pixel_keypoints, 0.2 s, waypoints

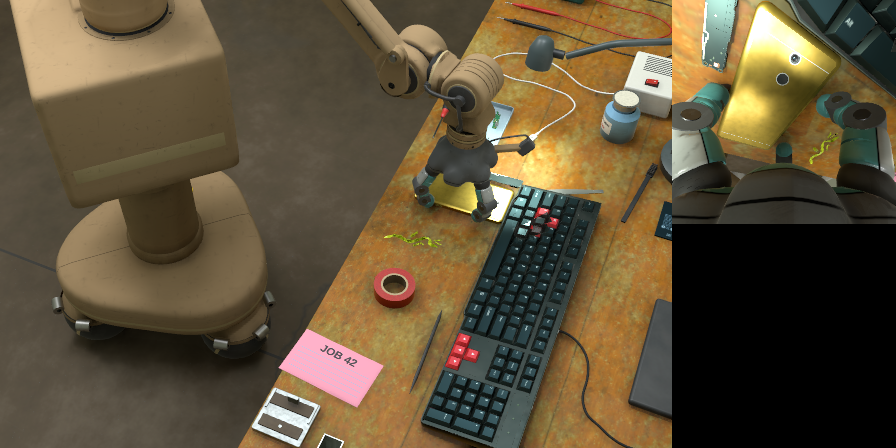R 197 -48 1433, 0 69 72, -40 66 -63, 90, tips 0 -70 120, 41 24 120, -42 24 120. Camera 1080, -2 -66 -75

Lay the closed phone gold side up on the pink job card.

R629370500633422501610489499t500500500i502502500m499501500
